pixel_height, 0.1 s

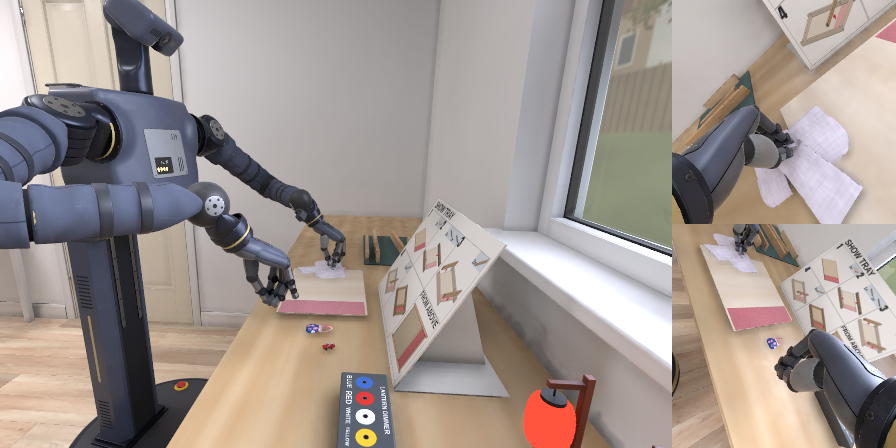R -129 296 603, 0 100 0, 81 0 59, 0, tips 15 46 122, 21 52 126, 6 49 125, -12 51 122, -28 87 110. L -5 377 1026, 0 100 0, -100 0 6, 0, tips 14 -40 125, 22 -53 126, 3 -52 125, -13 -47 122, -27 -49 109. Base. Camera 408, 0 24 97, 100 -2 0

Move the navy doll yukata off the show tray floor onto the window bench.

R265296112500500500501t505528483i498479491m499492495r500501500l500501500 L331259031500500500500t505462479i497524489m501510494r500500500l500500500 B500500500
